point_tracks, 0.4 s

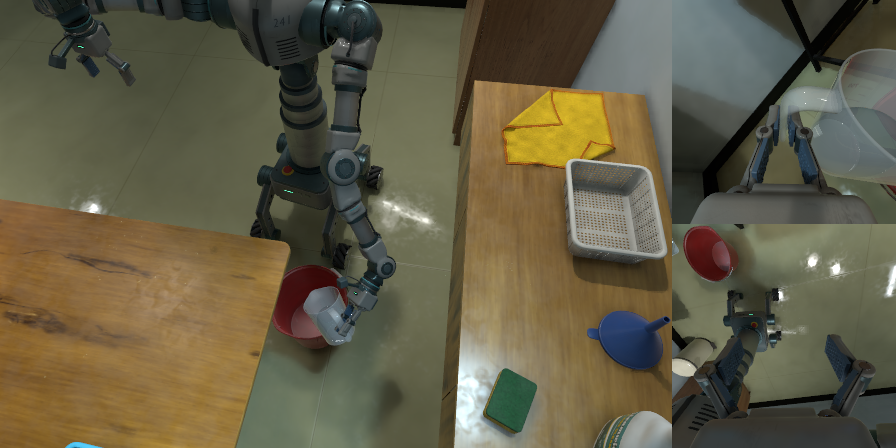R -538 -351 1046, 7 51 86, -93 -28 24, 96. L 18 305 1253, -53 85 -2, -46 -26 85, 9. Base. Camera 1712, -6 -51 -86
0: (84.7, 34.0, 0.943)
1: (132.2, 82.7, 1.033)
2: (93.4, 73.1, 1.060)
10: (362.9, 292.8, 1.256)
11: (338.9, 325.9, 1.265)
12: (343.6, 330.6, 1.241)
base: (0.000, 0.000, 0.000)

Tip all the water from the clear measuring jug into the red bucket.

0: (84.8, 33.9, 0.943)
1: (132.3, 82.6, 1.033)
2: (93.5, 73.0, 1.060)
10: (362.4, 292.0, 1.253)
11: (339.4, 326.1, 1.259)
12: (342.6, 329.2, 1.242)
